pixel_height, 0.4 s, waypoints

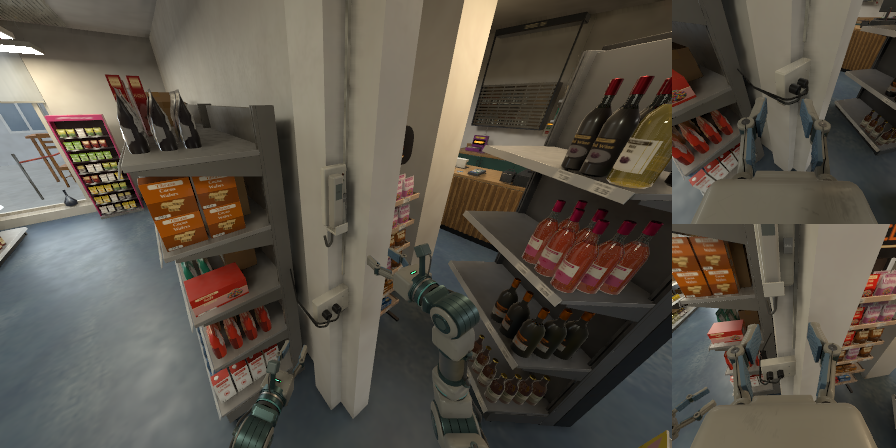R 123 369 487, -48 3 88, 88 -1 48, 61. L -123 650 408, 24 10 97, 97 6 -24, 44. Base. Head 0 28. Camera 862, 0 48 88, 100 0 0

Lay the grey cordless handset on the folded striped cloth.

R372225566502489502503 L294348211500500500500 B500500500
